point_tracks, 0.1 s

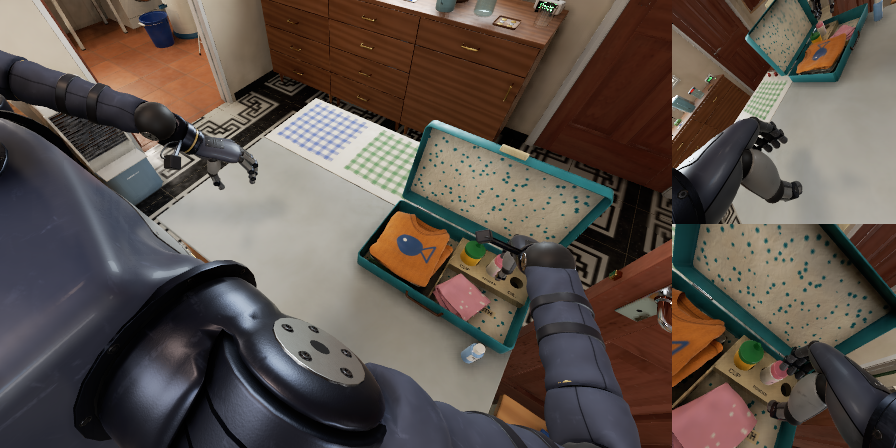R 396 99 710, 1 58 82, 54 -69 48, 49, tips 16 15 125, 21 79 125, 4 79 126, -12 79 122, -28 81 110. L -255 -109 767, 1 57 82, -95 27 -18, 61, tips 15 -9 125, 21 -85 125, 4 -86 126, -12 -85 122, -27 -88 109. Base. Camera 765, -1 -58 -82
0: (528.5, 237.7, 0.612)
1: (498.4, 276.2, 0.694)
2: (506.4, 254.3, 0.726)
3: (0.016, 0.015, 0.125)
4: (0.021, 0.079, 0.125)
5: (0.004, 0.079, 0.126)
6: (-0.012, 0.079, 0.122)
7: (-0.028, 0.081, 0.110)
10: (220.3, 143.5, 0.669)
11: (219.1, 184.5, 0.760)
12: (251.2, 176.7, 0.775)
13: (0.015, -0.009, 0.125)
14: (0.021, -0.085, 0.125)
15: (0.004, -0.086, 0.126)
16: (-0.012, -0.085, 0.122)
17: (-0.027, -0.088, 0.109)
base: (0.000, 0.000, 0.000)

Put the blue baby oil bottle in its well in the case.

0: (526.9, 251.6, 0.591)
1: (496.9, 290.2, 0.672)
2: (503.0, 266.4, 0.706)
3: (0.015, 0.016, 0.125)
4: (0.021, 0.078, 0.125)
5: (0.004, 0.078, 0.125)
6: (-0.012, 0.078, 0.122)
7: (-0.028, 0.080, 0.110)
10: (220.2, 143.5, 0.669)
11: (218.9, 184.5, 0.760)
12: (251.1, 176.7, 0.775)
17: (-0.027, -0.087, 0.109)
base: (0.000, 0.000, 0.001)
